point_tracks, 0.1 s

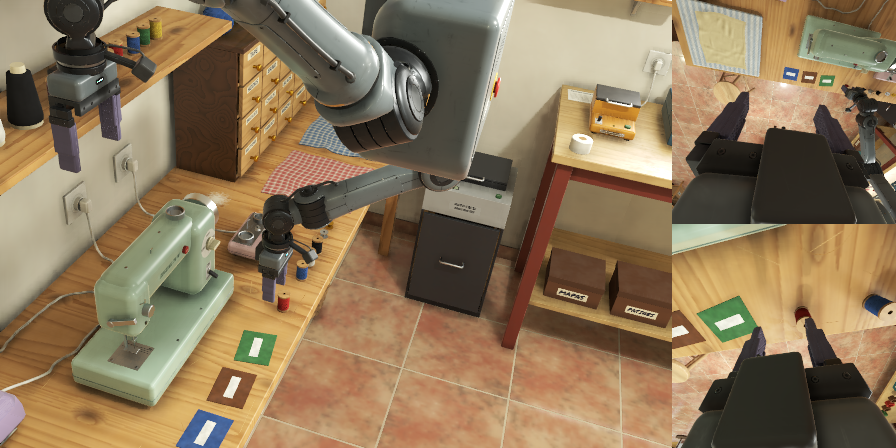R -145 150 1684, -10 82 57, 30 -52 80, 58. L -354 -112 1034, -9 82 57, 30 -52 80, 94. Base. Camera 1940, 9 -82 -57
0: (275.8, 245.9, 1.616)
1: (266.9, 296.7, 1.652)
2: (279.2, 277.2, 1.715)
10: (81.3, 67.0, 0.966)
11: (111.8, 128.7, 1.079)
12: (66.7, 163.1, 0.988)
base: (0.000, 0.000, 0.000)

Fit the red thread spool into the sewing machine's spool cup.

0: (281.1, 242.9, 1.632)
1: (272.3, 293.6, 1.668)
2: (284.8, 273.6, 1.732)
10: (81.3, 66.9, 0.966)
11: (111.8, 128.8, 1.079)
12: (66.6, 163.0, 0.988)
